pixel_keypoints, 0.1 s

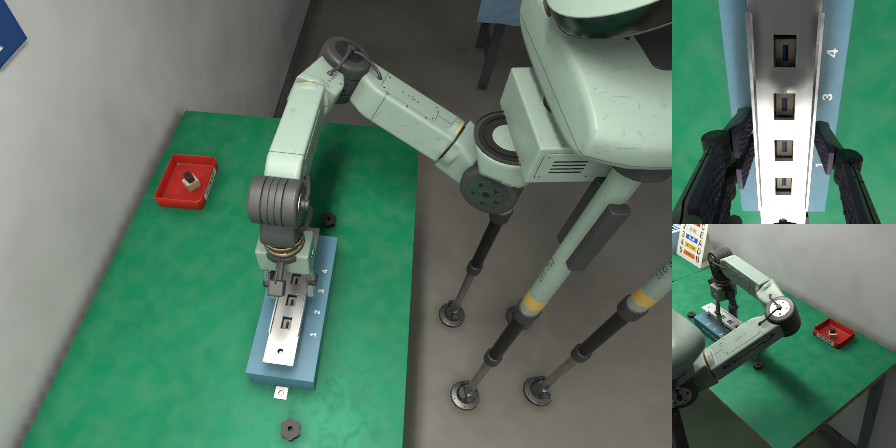R -78 112 844, 1 58 81, 99 10 -9, 52. Base. Camera 857, -2 -58 -81

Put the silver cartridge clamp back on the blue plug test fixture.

R450540505440589504474595505 B500500500
